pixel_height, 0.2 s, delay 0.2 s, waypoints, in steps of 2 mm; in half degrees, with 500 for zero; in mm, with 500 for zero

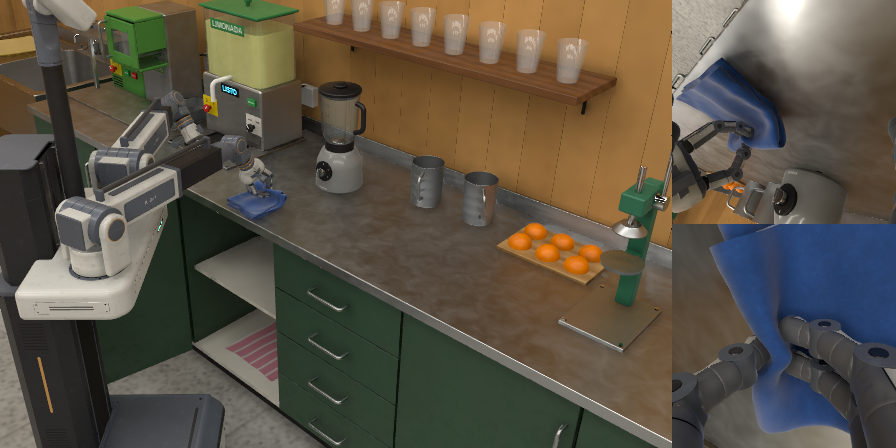R -230 1128 2243, 36 85 38, -66 52 -55, 3, tips 0 -15 146, 12 5 146, -12 5 146. L -432 1071 2345, 52 79 -32, 8 33 94, 126, tips 0 75 146, 12 -74 147, -12 -74 147. Camera 2073, 0 49 87, 100 -1 0

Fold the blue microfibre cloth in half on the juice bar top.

R273187472503500497497t500523488i500482491m500484492 L209162501500500500500t500500500i500500500m500500500
